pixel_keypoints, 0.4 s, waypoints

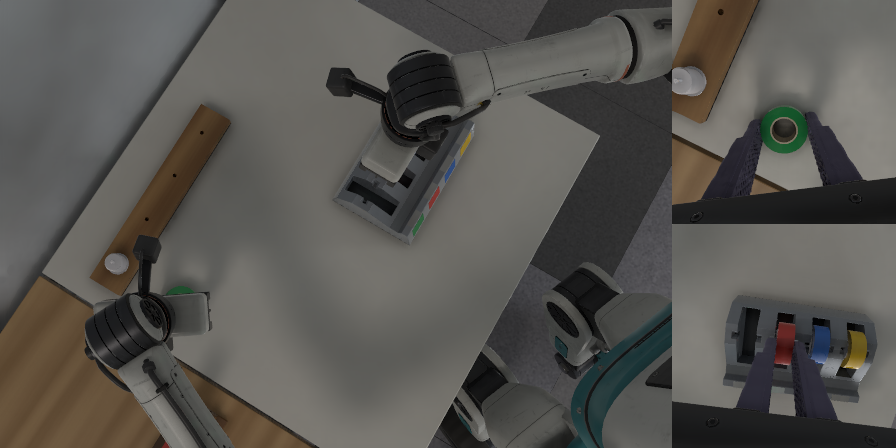R 73 -90 904, -5 15 99, 51 -85 15, 18. L -219 113 951, -1 1 100, 100 -8 1, 49. Base. Camera 971, -1 -18 -98

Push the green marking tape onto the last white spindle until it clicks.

R566363506549409507556391504 L323633500366614500324620500 B500500500
